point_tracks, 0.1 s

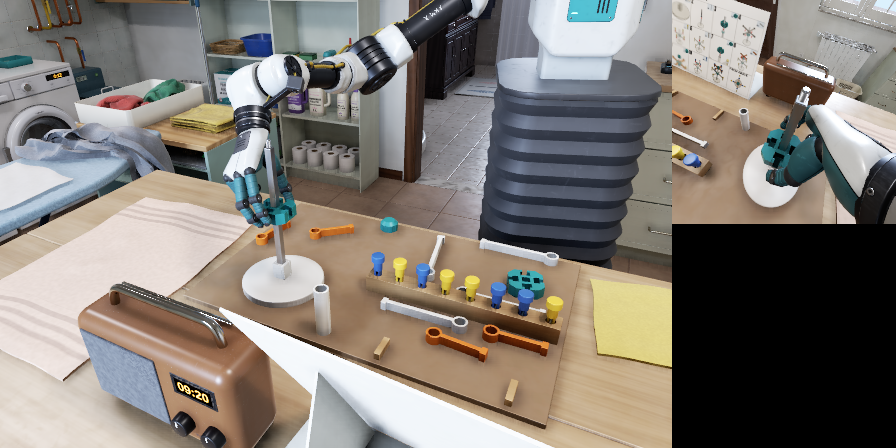R -102 -27 848, 41 87 26, -44 44 -79, 71, tips 14 4 124, 23 90 126, 7 89 125, -10 42 59, -22 40 54. Base. Camera 553, -4 -87 -49
0: (241.9, 142.1, 0.817)
1: (288.2, 196.4, 0.884)
2: (259.8, 218.6, 0.812)
3: (0.014, 0.004, 0.124)
4: (0.023, 0.090, 0.126)
5: (0.007, 0.089, 0.125)
6: (-0.010, 0.042, 0.059)
7: (-0.022, 0.040, 0.054)
base: (0.000, 0.000, 0.000)

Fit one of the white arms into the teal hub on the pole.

0: (241.9, 142.0, 0.817)
1: (288.1, 196.3, 0.883)
2: (259.7, 218.4, 0.812)
3: (0.015, 0.004, 0.124)
5: (0.007, 0.090, 0.125)
6: (-0.010, 0.041, 0.063)
7: (-0.021, 0.039, 0.057)
